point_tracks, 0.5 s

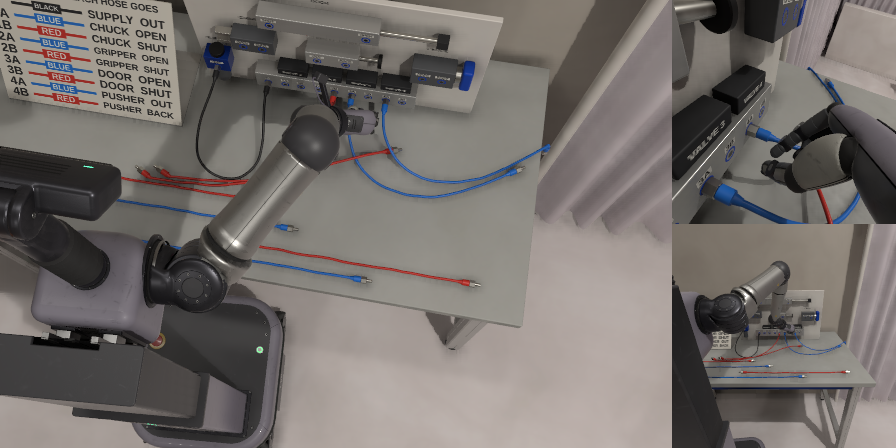R 64 -243 1548, 12 -31 94, 98 21 -6, 0, tips 12 30 104, 13 49 105, 5 36 61, -8 34 55. Base. Camera 2281, -2 -30 -95
0: (359.3, 120.6, 1.435)
1: (359.9, 110.1, 1.548)
2: (368.9, 112.0, 1.547)
3: (0.012, 0.030, 0.104)
4: (0.013, 0.049, 0.105)
5: (0.005, 0.036, 0.061)
6: (-0.008, 0.034, 0.055)
base: (0.000, 0.000, 0.000)

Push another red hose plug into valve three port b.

0: (349.4, 127.3, 1.429)
1: (359.1, 119.2, 1.543)
2: (371.7, 127.1, 1.538)
3: (0.012, 0.022, 0.104)
4: (0.013, 0.058, 0.105)
5: (0.005, 0.037, 0.062)
6: (-0.008, 0.033, 0.055)
